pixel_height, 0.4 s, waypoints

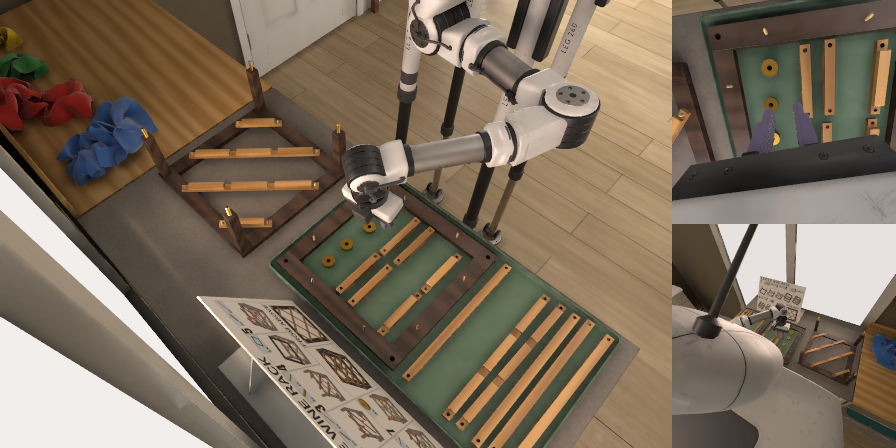R 54 847 561, 15 97 19, 79 0 -62, 25. Base. Camera 934, -3 84 54, 100 4 0

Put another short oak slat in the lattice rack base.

R392232061500514498500
